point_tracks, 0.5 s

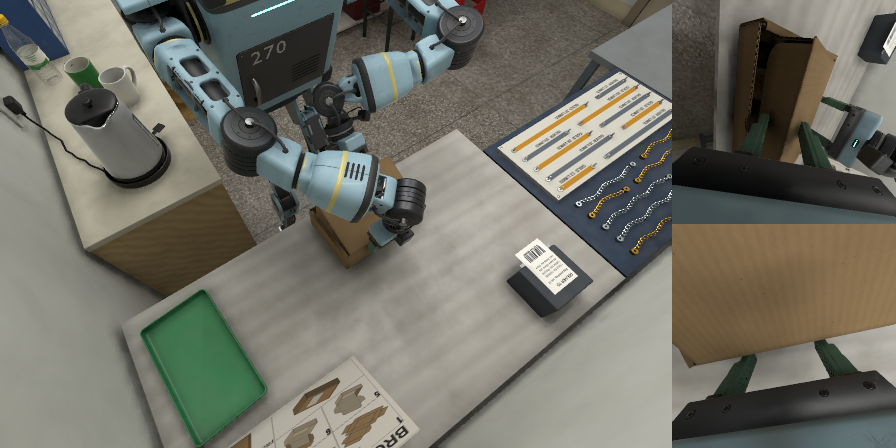R 124 37 830, -3 37 93, 81 -53 24, 80. L 59 -108 845, 37 81 45, 44 27 -86, 42. Base. Camera 816, -3 -47 -88
0: (395.7, 219.4, 0.719)
1: (369.7, 249.3, 0.818)
2: (401.6, 227.3, 0.842)
10: (341.2, 134.9, 0.791)
11: (365.1, 181.7, 0.818)
12: (352.8, 177.7, 0.872)
base: (0.000, 0.000, 0.000)

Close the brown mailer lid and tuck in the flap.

0: (395.8, 219.4, 0.719)
1: (369.7, 249.2, 0.818)
2: (401.5, 227.1, 0.843)
10: (342.5, 137.2, 0.790)
11: (365.4, 184.2, 0.826)
12: (350.9, 177.5, 0.882)
